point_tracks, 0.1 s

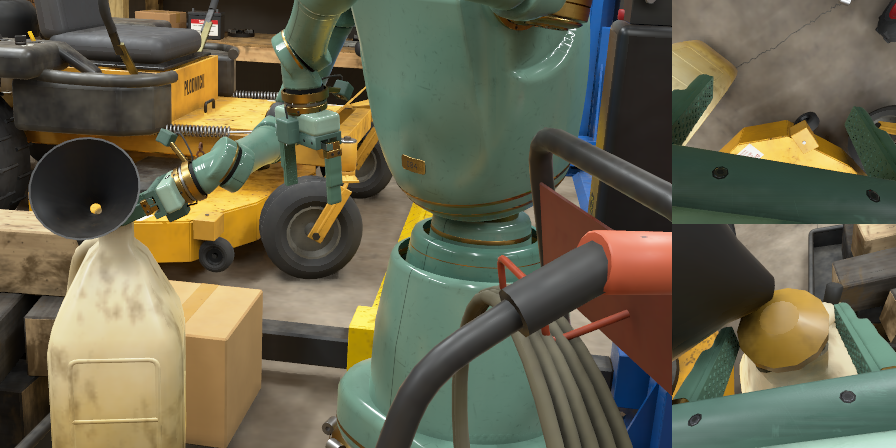R -365 -14 1548, -91 40 13, 1 -29 96, 80. L -37 -58 1417, 6 93 36, 57 27 -78, 110. Camera 1054, 4 -96 -29
0: (180.4, 185.6, 1.532)
1: (109.8, 223.6, 1.500)
2: (123.7, 206.6, 1.596)
10: (305.2, 108.6, 1.374)
11: (335.0, 195.3, 1.366)
12: (288.2, 175.5, 1.467)

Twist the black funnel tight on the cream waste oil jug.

0: (180.6, 182.5, 1.539)
1: (112.3, 223.1, 1.501)
2: (122.4, 206.3, 1.597)
10: (305.2, 108.6, 1.374)
11: (335.0, 195.3, 1.367)
12: (288.2, 175.5, 1.468)
